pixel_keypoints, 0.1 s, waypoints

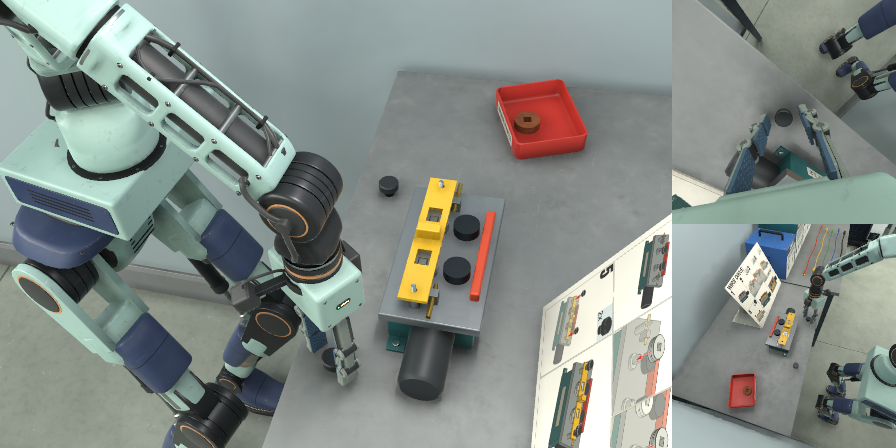R -6 159 975, 10 66 74, -61 -55 57, 50. Camera 862, -10 -66 -74

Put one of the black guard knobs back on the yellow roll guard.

R483604500502702511487679488
